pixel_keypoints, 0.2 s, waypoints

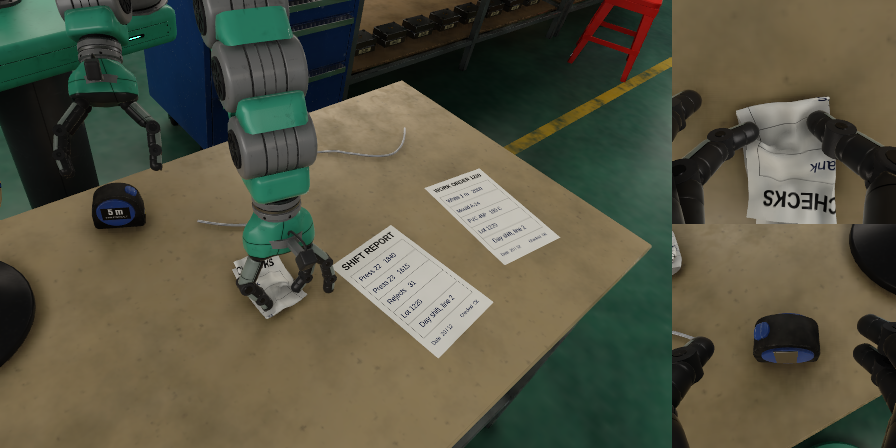R -327 -88 750, 11 99 0, -95 10 -29, 103, tips 0 -60 145, 12 59 146, -12 60 146. L -74 100 721, -1 80 60, -87 29 -40, 54, tips 0 25 145, 12 -66 147, -12 -26 146. Camera 602, 14 -70 -70

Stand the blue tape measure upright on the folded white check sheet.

R269292502320410501234417503t500504500i500496500m500496500 L442506507421622505471593507t500501501i500500500m500501500
